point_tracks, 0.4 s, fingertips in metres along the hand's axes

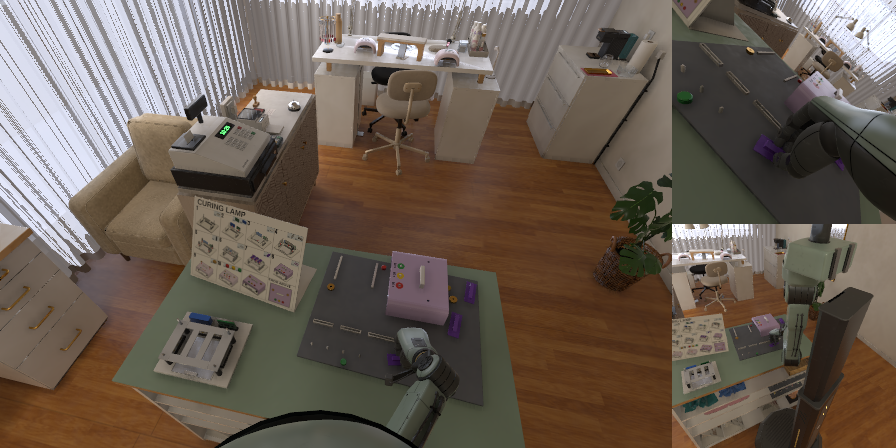R 197 389 953, 0 66 75, -2 -75 66, 7, tips 20 43 148, 31 69 149, 9 69 149, -13 49 73. Base. Camera 990, 0 -70 -72
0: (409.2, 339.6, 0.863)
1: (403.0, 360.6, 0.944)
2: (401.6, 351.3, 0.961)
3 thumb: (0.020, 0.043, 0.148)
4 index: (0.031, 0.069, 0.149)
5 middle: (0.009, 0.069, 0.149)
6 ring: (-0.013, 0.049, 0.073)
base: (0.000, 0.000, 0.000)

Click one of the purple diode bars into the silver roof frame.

0: (410.0, 337.8, 0.853)
1: (403.4, 357.9, 0.936)
2: (402.4, 350.9, 0.950)
3 thumb: (0.021, 0.056, 0.144)
4 index: (0.030, 0.063, 0.147)
5 middle: (0.008, 0.062, 0.146)
6 ring: (-0.013, 0.051, 0.068)
